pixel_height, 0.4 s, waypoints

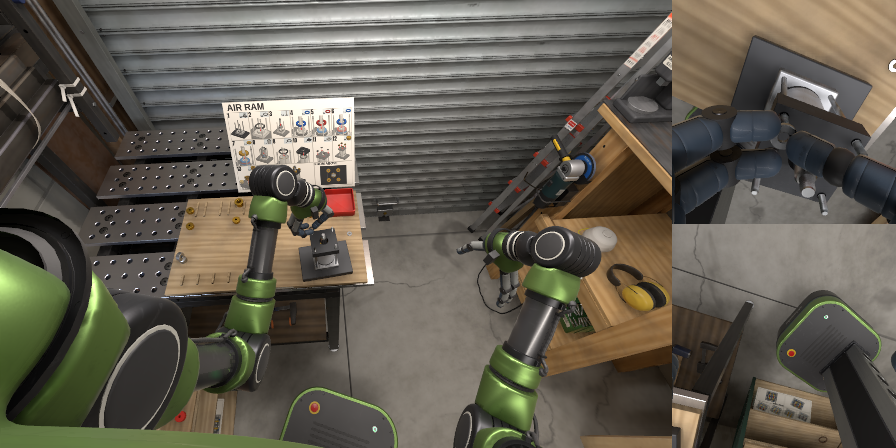R 350 679 310, 0 100 0, 47 0 -88, 126, tips 0 -75 146, 12 74 147, -12 74 147. L -66 697 451, 0 100 0, 89 0 46, 2, tips 0 10 129, 12 -10 131, -12 -8 130. Base. Camera 859, 0 83 56, 100 0 0

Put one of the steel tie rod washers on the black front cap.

R481273181500500500500i500500500m500500500 L311230152500499500498t500498499i500503499m500501499 B500500500
